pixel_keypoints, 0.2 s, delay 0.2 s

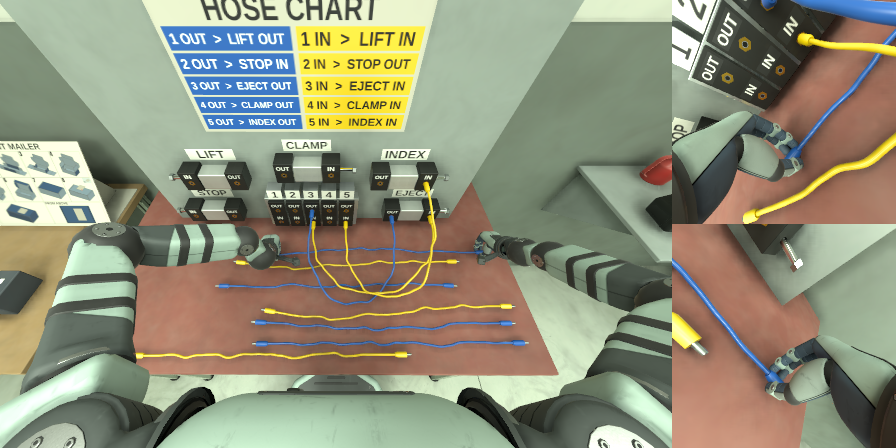R 482 88 813, 8 55 83, 3 -83 55, 10, tips 11 24 105, 21 45 106, 5 47 105, -8 34 55. L -199 99 806, -8 57 82, 11 82 -56, 11, tips 12 -23 105, 20 -47 106, 5 -48 105, -8 -34 55. Base. Head 0 54. Camera 1545, 0 -58 -81

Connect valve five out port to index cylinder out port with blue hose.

R658507486644540491642532484t503520494i497490496m499493497r500500497 L438511485440544490440535482t502481495i498505497m499508497r500500497 B500500500
